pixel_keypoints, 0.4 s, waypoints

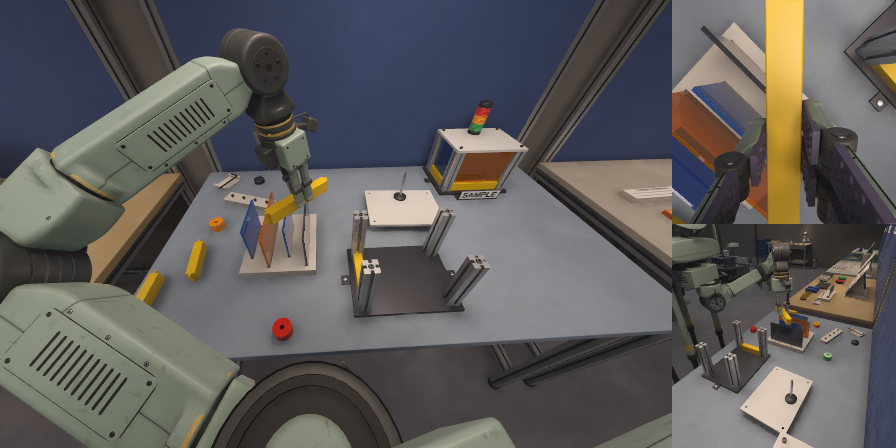R -83 -69 496, 11 61 79, 74 47 -47, 22. Base. Camera 500, 0 -71 -70

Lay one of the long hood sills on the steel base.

R522379481523449475529461471
